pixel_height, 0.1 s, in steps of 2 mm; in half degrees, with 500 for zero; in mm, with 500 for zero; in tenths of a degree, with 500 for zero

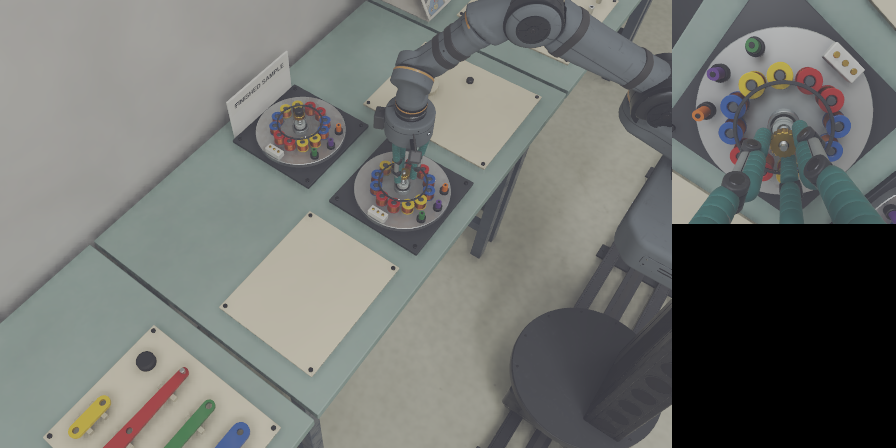R 130 1103 854, 1 100 0, -69 0 -72, 26. Base. Camera 2035, -2 84 55, 100 2 0

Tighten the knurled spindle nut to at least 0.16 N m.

R403171466501552499490 B500500500
